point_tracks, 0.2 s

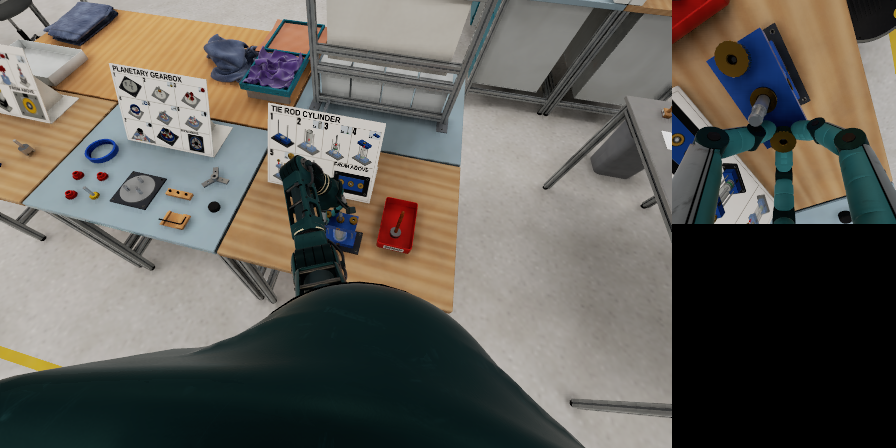R -27 -30 896, 0 49 87, -95 27 -15, 19, tips 0 -18 151, 15 9 151, -16 9 151. Base. Camera 1720, 0 -50 -87
0: (325.3, 191.2, 0.792)
1: (332.4, 211.9, 0.899)
2: (320.7, 215.2, 0.894)
3: (0.000, -0.018, 0.151)
4: (0.015, 0.009, 0.151)
5: (-0.016, 0.009, 0.151)
base: (0.000, 0.000, 0.000)

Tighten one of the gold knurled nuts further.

0: (325.6, 190.8, 0.790)
1: (332.1, 211.8, 0.897)
2: (321.6, 214.8, 0.892)
3: (0.000, -0.019, 0.151)
